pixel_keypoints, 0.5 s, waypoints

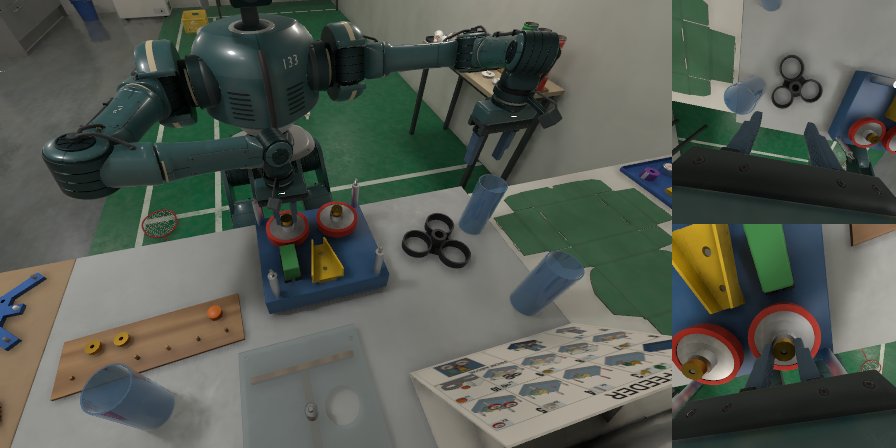R -125 -15 757, -1 66 76, -97 18 -16, 29. L 325 -150 662, -1 65 76, -97 19 -18, 60. Base. Camera 693, 1 -65 -76

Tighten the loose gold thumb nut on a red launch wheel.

R444435501453492490447486512 L670319501 B500500500
